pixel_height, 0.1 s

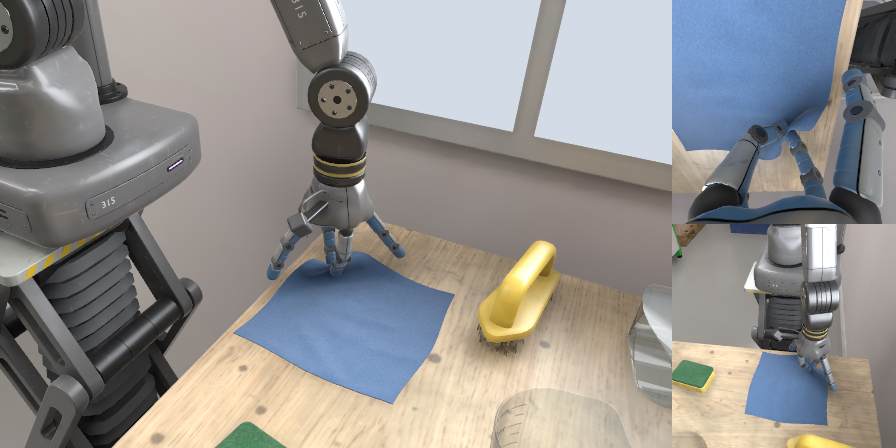R 13 427 573, -1 100 0, -29 0 96, 0, tips 0 -4 124, 79 0 120, 0 9 124, -87 0 116. Camera 455, 2 54 84, 100 -3 0

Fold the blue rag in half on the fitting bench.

R335264029500501500500t500509495i501500500m500488494r500500500
